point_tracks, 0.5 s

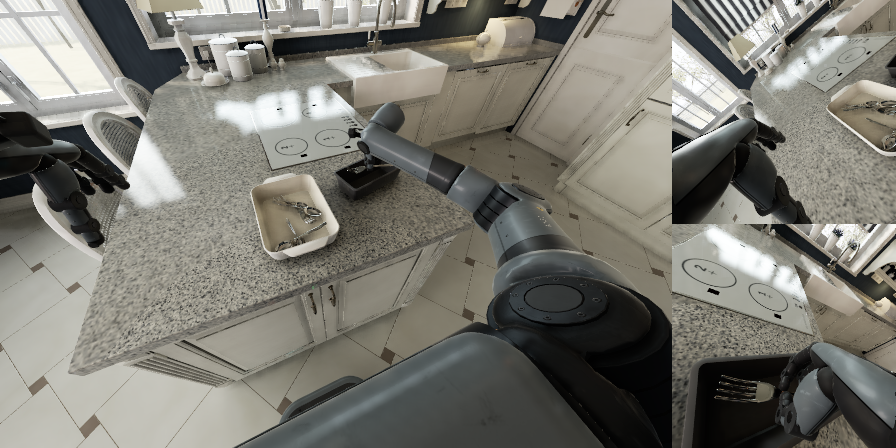R 115 -199 792, -7 72 69, 12 -68 73, 0, tips 17 38 107, 25 53 108, 6 44 66, -13 42 58. L -344 -24 332, 0 65 76, 38 70 -60, 96, tips 17 13 122, 29 -106 123, 6 -107 125, -18 -107 121. Camera 556, 0 -65 -76
0: (374.0, 132.8, 0.710)
1: (367.5, 168.2, 0.784)
2: (367.5, 165.4, 0.799)
3: (0.017, 0.038, 0.107)
4: (0.025, 0.053, 0.108)
5: (0.006, 0.044, 0.066)
6: (-0.013, 0.042, 0.058)
10: (15.0, 128.0, 0.241)
11: (92.2, 235.7, 0.297)
12: (111.5, 183.5, 0.367)
13: (0.017, 0.013, 0.122)
14: (0.029, -0.106, 0.123)
15: (0.006, -0.107, 0.125)
16: (-0.018, -0.107, 0.121)

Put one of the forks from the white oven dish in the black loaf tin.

0: (372.0, 148.5, 0.749)
1: (365.9, 180.8, 0.824)
2: (366.0, 177.9, 0.838)
3: (0.019, 0.040, 0.105)
4: (0.025, 0.051, 0.107)
6: (-0.014, 0.042, 0.057)
10: (14.9, 128.4, 0.241)
11: (92.1, 235.9, 0.297)
12: (111.5, 183.8, 0.367)
